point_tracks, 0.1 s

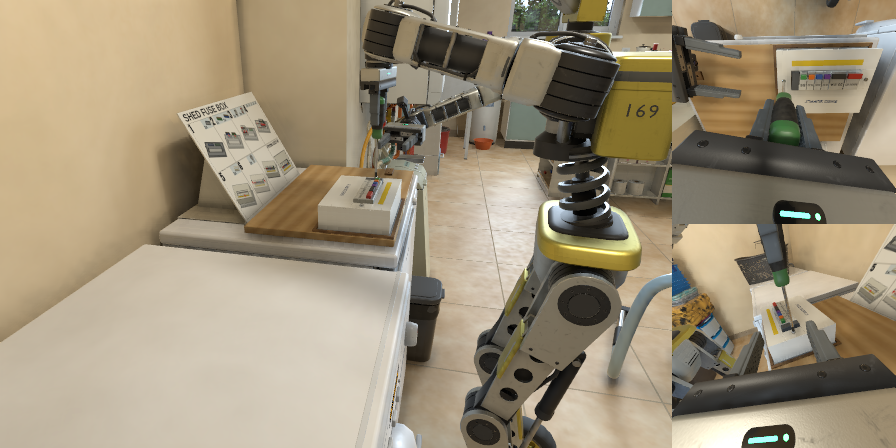R 154 -212 1204, -44 48 -76, -90 -17 41, 60. L 103 -259 1096, 1 92 40, -47 35 -81, 29. Base. Camera 1277, -1 -92 -39
0: (406.0, 130.2, 1.295)
1: (406.0, 145.8, 1.187)
2: (378.1, 143.0, 1.220)
10: (378.4, 66.3, 1.048)
11: (373.0, 119.5, 1.076)
12: (380.7, 116.3, 1.116)
base: (0.000, 0.000, 0.000)

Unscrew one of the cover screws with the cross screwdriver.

0: (405.9, 130.3, 1.295)
1: (406.0, 145.9, 1.187)
2: (378.0, 143.1, 1.220)
10: (378.9, 67.2, 1.051)
11: (377.9, 120.1, 1.079)
12: (376.9, 117.3, 1.115)
